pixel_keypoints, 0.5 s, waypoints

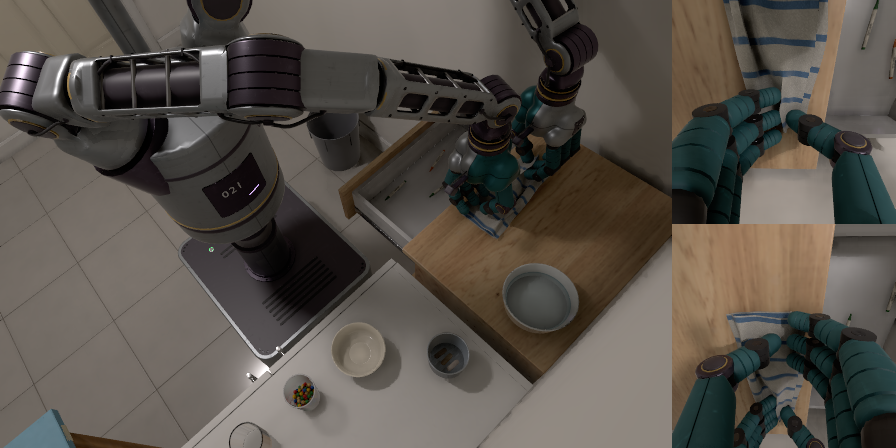R 360 -55 1177, 19 50 85, -65 -59 49, 7, tips 0 -19 231, 37 18 234, 0 17 234, -37 16 234. L 512 -167 1217, 16 49 86, -65 -60 47, 4, tips 0 17 230, 37 -17 234, 0 -15 234, -37 -16 234. Camera 1220, -15 -49 -86

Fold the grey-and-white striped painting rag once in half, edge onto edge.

R654428485660483478638458496t500477501i500521501m500522501r500523501 L706356499693399498699405501t500493497i500504498m500505498r500504499
